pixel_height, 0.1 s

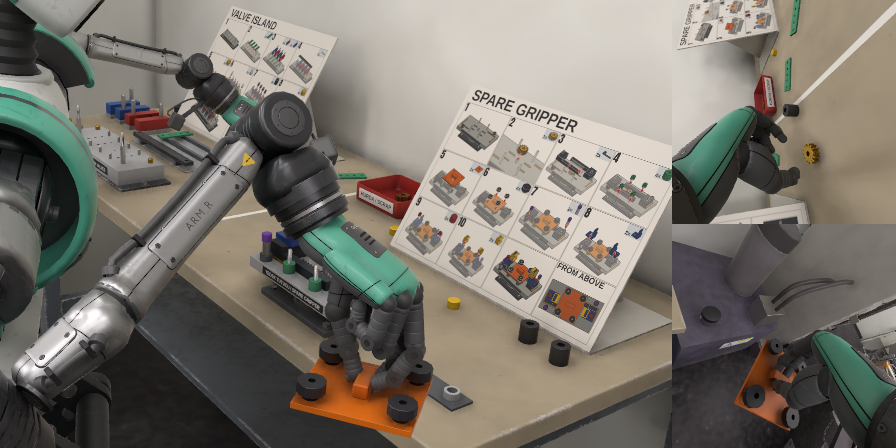R 54 406 696, -4 99 -14, 96 0 -29, 7, tips 15 36 123, 24 58 125, 6 58 125, -10 43 56, -22 41 51. L -95 538 1681, 30 83 46, -84 0 54, 25, tips 15 -19 124, 15 -74 126, 7 -43 74, -10 -40 66, -21 -39 60. Base. Camera 593, 2 36 93, 100 -6 0

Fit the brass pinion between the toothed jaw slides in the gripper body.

R367369187500500500493t507544473i494470483m498477486r500500500l500500500 L266173028500501500503t501503500i500498500m500500500r500500500l500500500 B500500500
